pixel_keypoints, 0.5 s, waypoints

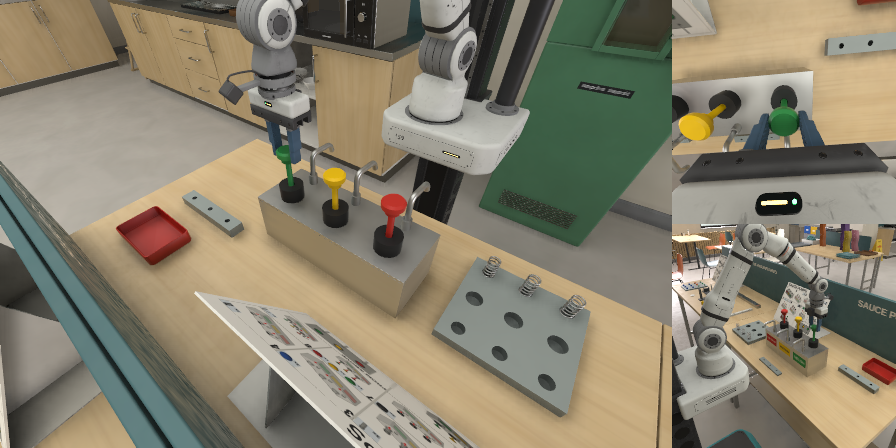R -99 -144 605, 2 71 70, -78 -43 46, 40. Base. Camera 556, -2 -72 -70

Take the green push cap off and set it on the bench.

R440292486459391491441379484 B500500500
